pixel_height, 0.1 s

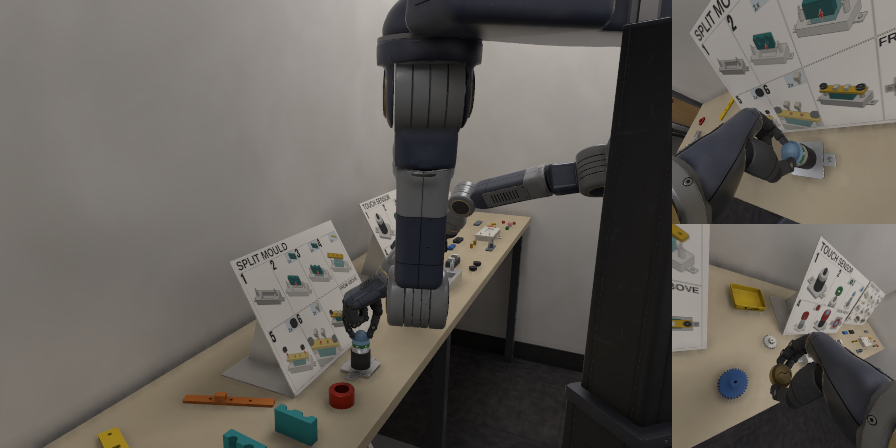R 253 437 1310, 0 100 0, -33 0 94, 32, tips 15 23 124, 24 69 125, 6 71 125, -10 42 56, -22 42 51. L 52 492 1033, 0 100 1, 100 0 1, 12, tips 15 -28 124, 15 -65 125, 7 -45 63, -10 -43 56, -22 -42 51. Base. Camera 580, 0 23 97, 100 0 0

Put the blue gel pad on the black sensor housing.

R430267142500500500485t500516496i499490498m501492498r500500500l501500500 L360332086500500500489t500501500i500501500m500500500r500500500l500500500 B500500500
